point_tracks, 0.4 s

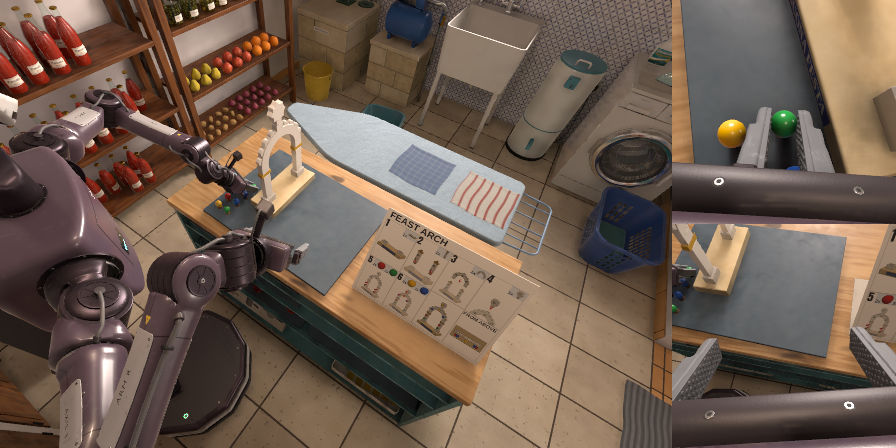R -124 35 701, 18 -13 98, 95 29 -13, 110. L -313 -140 1227, 45 13 89, 64 65 -42, 20. Base. Camera 968, 6 -58 -81
0: (254.2, 251.2, 0.584)
1: (250.1, 230.4, 0.710)
2: (305.8, 248.6, 0.692)
10: (228.5, 177.7, 1.120)
11: (254.8, 189.0, 1.218)
12: (249.1, 182.6, 1.235)
base: (0.000, 0.000, 0.000)

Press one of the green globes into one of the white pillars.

0: (254.1, 251.0, 0.584)
1: (250.0, 230.4, 0.710)
2: (305.7, 248.5, 0.692)
10: (227.3, 173.7, 1.105)
11: (252.6, 183.8, 1.207)
12: (249.7, 180.6, 1.215)
